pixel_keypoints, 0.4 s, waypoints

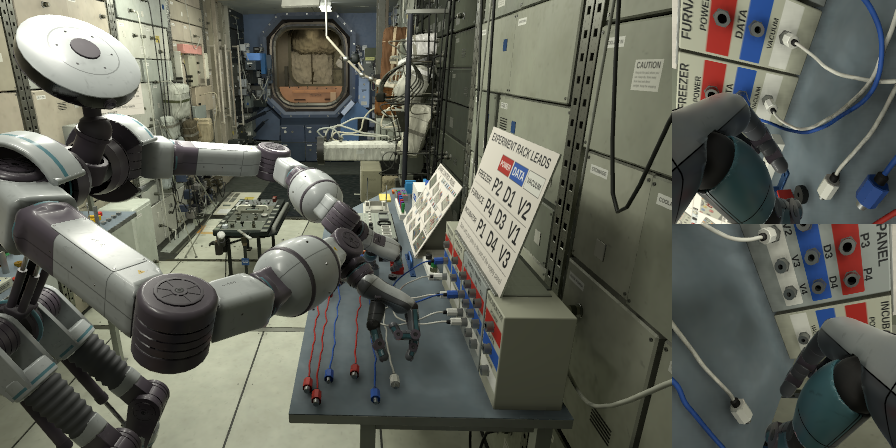R 130 275 991, 2 93 -36, 100 -2 2, 18, tips 21 31 153, 23 85 155, 9 54 92. L 148 131 1415, 10 53 84, -99 -4 15, 19, tips 21 -31 153, 23 -85 155, 9 -55 93. Base. Camera 653, -1 -95 -32

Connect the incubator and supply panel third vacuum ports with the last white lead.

R555642516550724516565725515t500500500i501500500m500500500 L547563514541587513550588515t500500500i500500500m500500500 B500500500
